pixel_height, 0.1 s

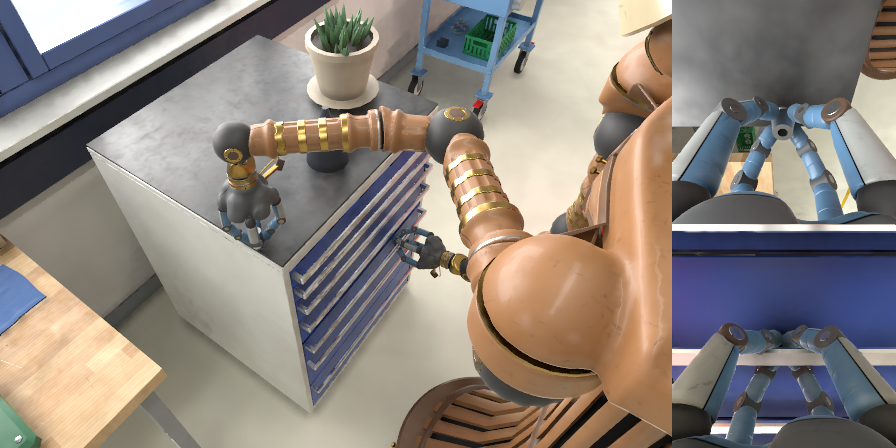R 185 1372 1075, -80 14 58, -50 -70 -51, 8, tips 0 -17 177, 11 -3 175, -1 11 174, -11 1 173. L -210 884 715, 0 100 0, 99 0 16, 23, tips 0 20 178, 22 0 178, 0 -22 178, -21 0 177. Camera 1466, -2 77 64, 100 3 0

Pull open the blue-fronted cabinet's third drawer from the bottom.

R398239097501500500492t500518489i479503485m501480486r519499487 L257234583500500500485t500494497i490500495m501510495r507500497
